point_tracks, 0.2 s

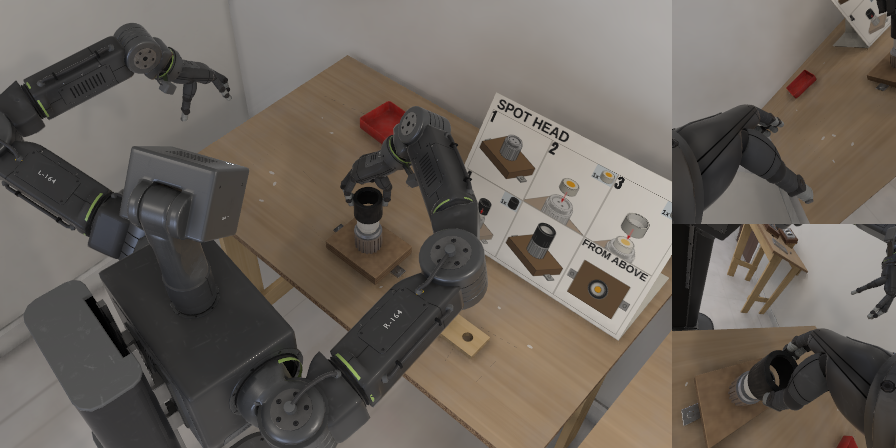R 62 -46 1355, 4 65 76, -99 -9 14, 49, tips 13 9 105, 20 71 105, 5 69 105, -8 36 47, -18 35 43. L -259 -236 1414, 4 65 76, -79 49 -38, 81, tips 13 10 103, 18 -89 104, 3 -90 105, -11 -90 102, -24 -88 86. Base. Camera 1156, -5 -65 -76
0: (366.6, 153.4, 1.264)
1: (385.1, 200.6, 1.350)
2: (349.5, 197.5, 1.359)
3: (0.013, 0.009, 0.105)
4: (0.020, 0.071, 0.105)
5: (0.005, 0.069, 0.105)
6: (-0.008, 0.036, 0.047)
7: (-0.018, 0.035, 0.043)
10: (193.1, 54.7, 1.323)
11: (183.1, 115.7, 1.395)
12: (226.2, 94.0, 1.433)
13: (0.013, 0.010, 0.103)
14: (0.018, -0.089, 0.104)
15: (0.003, -0.090, 0.105)
16: (-0.011, -0.090, 0.102)
17: (-0.024, -0.088, 0.086)
base: (0.000, 0.000, 0.000)

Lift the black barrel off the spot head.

0: (366.5, 149.0, 1.256)
1: (381.3, 196.6, 1.343)
2: (353.1, 194.0, 1.350)
3: (0.014, 0.031, 0.101)
4: (0.019, 0.060, 0.104)
5: (0.005, 0.057, 0.102)
6: (-0.009, 0.035, 0.047)
7: (-0.018, 0.035, 0.042)
10: (193.2, 54.6, 1.323)
11: (183.1, 115.6, 1.395)
12: (226.3, 93.9, 1.433)
